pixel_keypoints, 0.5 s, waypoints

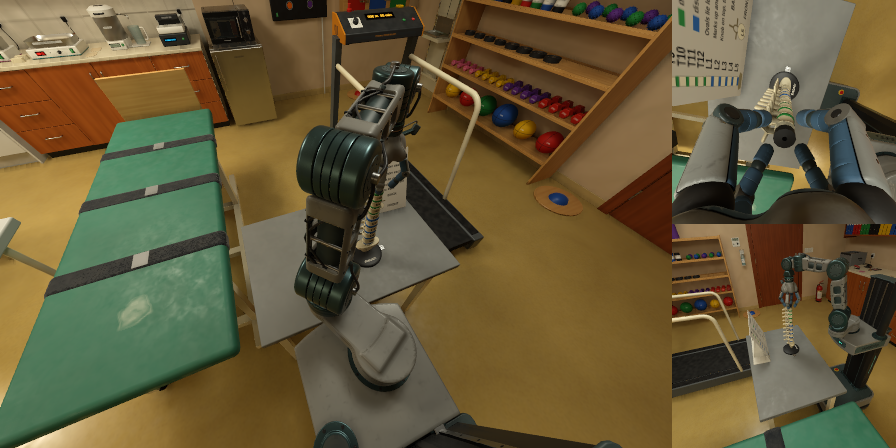R 131 -127 668, 0 62 78, -20 77 -61, 51, tips 0 -35 158, 35 0 158, 0 35 158, -34 0 157. Base. Head -22 52. Camera 858, 0 -62 -78

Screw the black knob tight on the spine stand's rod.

R560357425551391486548450381t500442500i553500501m500553501r446500501 B500500500
